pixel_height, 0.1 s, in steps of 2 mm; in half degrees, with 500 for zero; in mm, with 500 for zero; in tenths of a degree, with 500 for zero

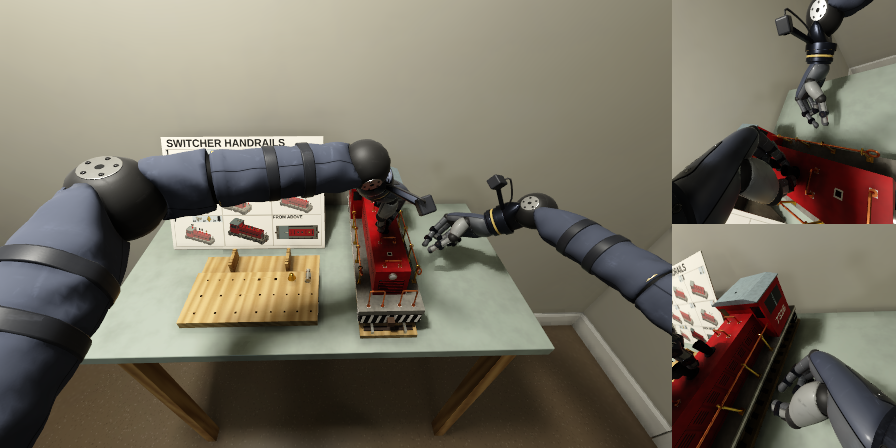R 228 485 485, -74 59 -31, -17 29 94, 4, tips 15 32 125, 16 60 125, 6 43 74, -10 40 66, -21 39 59. L 106 399 464, -9 99 11, -66 2 -75, 4, tips 16 -33 124, 16 -58 126, 7 -45 63, -10 -43 56, -22 -42 51. Base. Camera 1373, 0 65 76, 100 0 0

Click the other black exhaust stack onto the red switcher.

R429244444t500500499i500500500m500500499r500500500l500500500 L385223487500500500503t501503500i500497500m500500500r500501500l500500500 B500500500
